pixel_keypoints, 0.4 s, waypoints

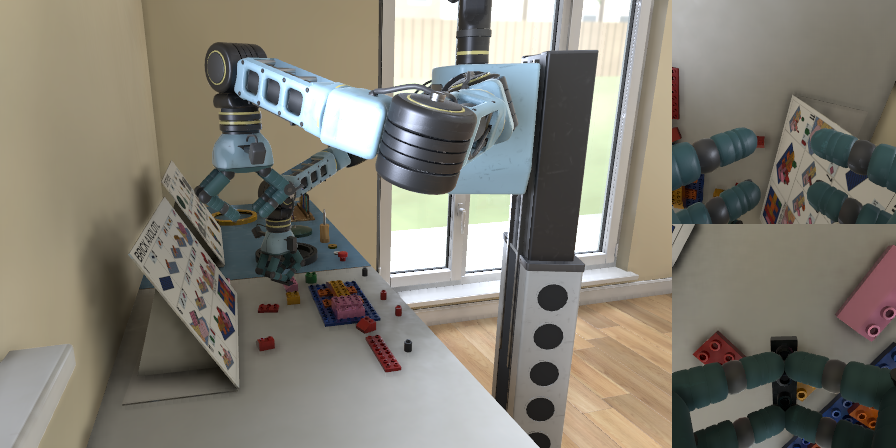R -134 142 1217, 1 96 27, 64 -21 74, 0, tips 19 -8 109, 19 8 109, -19 7 109, -19 -6 109. L -134 -3 749, 1 96 27, -91 12 -39, 28, tips 19 22 109, 19 -22 109, -19 -22 109, -19 22 109. Base. Camera 511, -1 -96 -27

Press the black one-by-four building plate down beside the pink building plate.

R471517457472592456474587460t500507495i500489490m500490492r500509493 L406376500396498501424493499i500500500m500500500r500500500 B500500500
